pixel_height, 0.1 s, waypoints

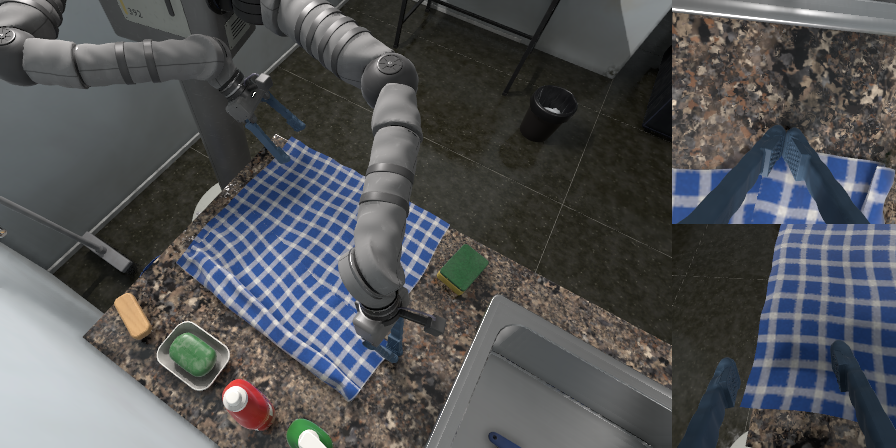R -79 716 619, 64 74 -20, -29 0 -96, 90. L 137 750 143, 25 93 -28, -63 -6 -78, 0. Camera 774, 4 87 48, 100 -4 0

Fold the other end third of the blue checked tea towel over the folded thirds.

R290140057 L390351015500500500501
